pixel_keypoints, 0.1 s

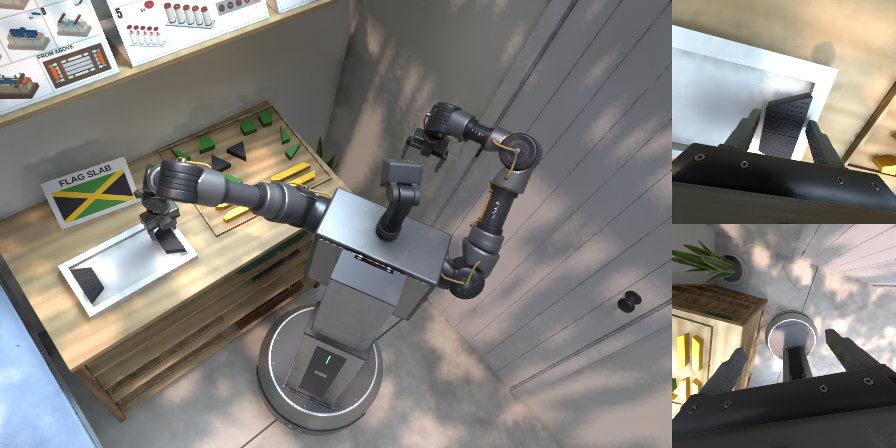R 284 -211 1741, -17 52 84, 92 39 -5, 110. L -564 23 1686, -18 52 84, 75 -48 46, 64. Base. Camera 1574, 17 -52 -84

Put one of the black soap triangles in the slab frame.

R594371500 L324474490 B500500500
